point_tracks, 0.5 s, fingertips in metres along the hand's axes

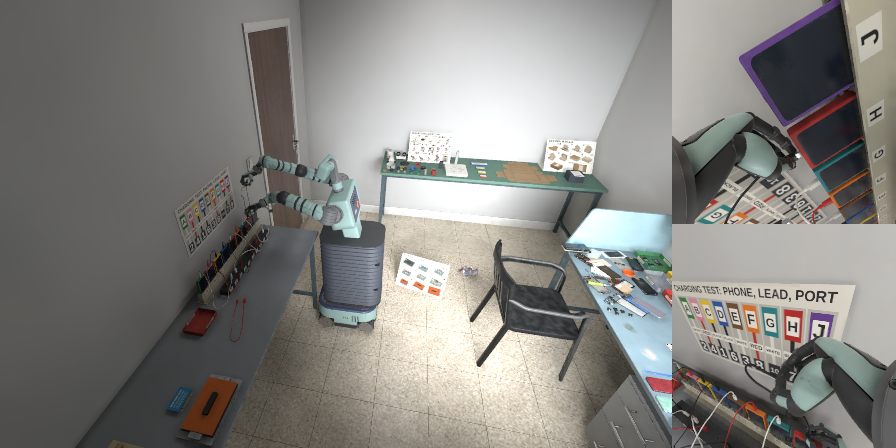R -565 -234 2068, -9 97 -21, -99 -7 11, 0, tips 15 32 90, 17 42 91, 5 37 54. L -598 -58 2256, -32 76 -57, 94 20 -26, 0, tips 9 -33 103, 19 -45 105, 0 -47 106. Base. Camera 2147, -1 -83 -55
0: (247.3, 167.5, 2.093)
1: (246.1, 185.6, 2.067)
2: (243.0, 185.5, 2.069)
3 thumb: (0.015, 0.032, 0.090)
4 index: (0.017, 0.042, 0.091)
5 middle: (0.005, 0.037, 0.054)
10: (255.4, 201.8, 2.325)
11: (248.6, 214.8, 2.254)
12: (246.0, 214.2, 2.259)
13 thumb: (0.009, -0.033, 0.103)
14 index: (0.019, -0.045, 0.105)
15 middle: (0.000, -0.047, 0.106)
base: (0.000, 0.000, 0.000)

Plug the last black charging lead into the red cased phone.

0: (246.9, 167.6, 2.093)
1: (245.8, 185.8, 2.067)
2: (242.7, 185.6, 2.069)
3 thumb: (0.016, 0.036, 0.089)
4 index: (0.017, 0.039, 0.090)
5 middle: (0.005, 0.037, 0.055)
10: (255.1, 201.3, 2.322)
11: (248.3, 214.3, 2.251)
12: (245.7, 213.7, 2.256)
13 thumb: (0.018, -0.062, 0.087)
14 index: (0.016, -0.028, 0.096)
15 middle: (0.004, -0.034, 0.099)
